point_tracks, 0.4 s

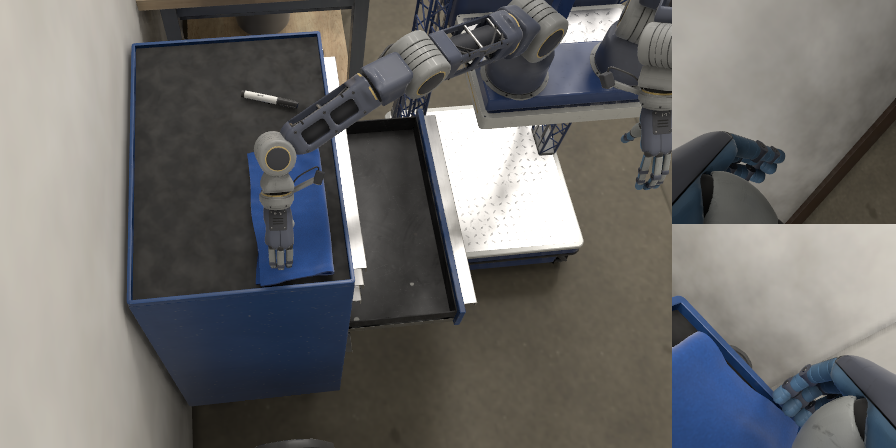R -101 55 1446, -2 51 86, 5 86 -51, 42, tips 13 12 104, 18 67 105, 3 67 105, -10 67 102. L 543 -114 1304, -3 46 88, -12 -88 46, 81, tips 13 10 103, 18 -89 104, 3 -89 105, -11 -90 102. Camera 1745, 3 -47 -88
0: (282.6, 219.5, 1.343)
1: (284.7, 237.0, 1.462)
2: (285.1, 263.9, 1.430)
3: (0.013, 0.012, 0.104)
4: (0.018, 0.067, 0.105)
5: (0.003, 0.067, 0.105)
6: (-0.010, 0.067, 0.102)
10: (661.8, 121.5, 1.198)
11: (624.7, 137.5, 1.327)
12: (641.7, 184.0, 1.281)
13: (0.013, 0.010, 0.103)
14: (0.018, -0.089, 0.104)
15: (0.003, -0.089, 0.105)
16: (-0.011, -0.090, 0.102)

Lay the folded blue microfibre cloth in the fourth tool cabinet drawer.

0: (283.2, 229.9, 1.369)
1: (285.2, 244.4, 1.488)
2: (285.6, 271.4, 1.459)
3: (0.013, 0.013, 0.104)
5: (0.003, 0.066, 0.105)
6: (-0.010, 0.066, 0.102)
10: (661.9, 121.5, 1.198)
11: (624.8, 137.7, 1.327)
12: (641.8, 184.1, 1.281)
